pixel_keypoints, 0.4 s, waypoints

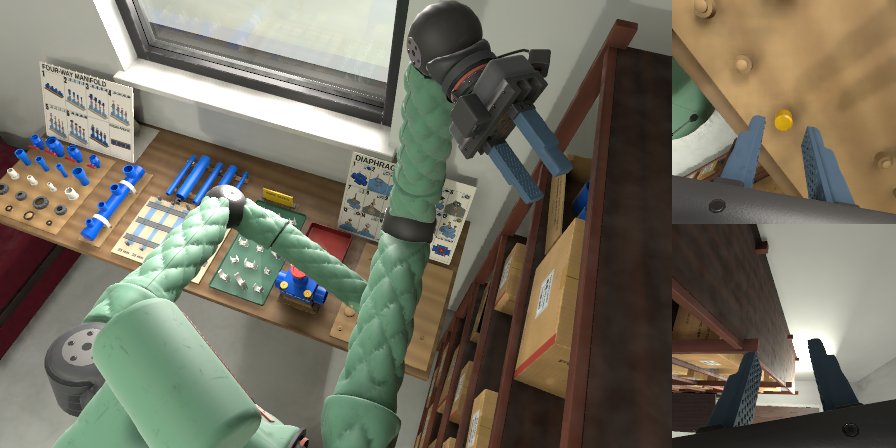R 214 -48 500, 41 83 -38, 20 -49 -85, 40. L 115 347 1498, -1 54 84, 91 -34 23, 32. Base. Camera 1482, 1 -55 -84

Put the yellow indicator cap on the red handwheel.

R644305500689453500721404500 L538647514 B500500500
